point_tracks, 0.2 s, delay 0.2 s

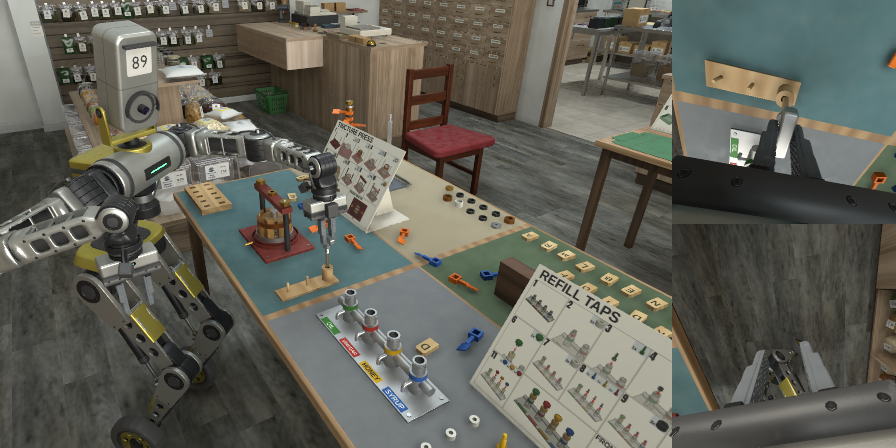R -417 164 1022, 0 88 48, -82 27 -51, 38. L -23 41 1335, 6 92 38, 86 -24 44, 16. Base. Camera 817, 0 -88 -48
0: (125.3, 252.6, 0.965)
1: (150.9, 296.2, 1.037)
2: (122.5, 306.0, 1.007)
10: (323.8, 196.8, 1.289)
11: (332.3, 236.2, 1.343)
12: (321.0, 239.5, 1.327)
base: (0.000, 0.000, 0.000)

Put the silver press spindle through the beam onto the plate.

0: (125.2, 252.6, 0.965)
1: (150.9, 296.2, 1.037)
2: (122.5, 306.0, 1.007)
10: (323.6, 191.3, 1.281)
11: (329.7, 231.8, 1.332)
12: (323.4, 233.7, 1.323)
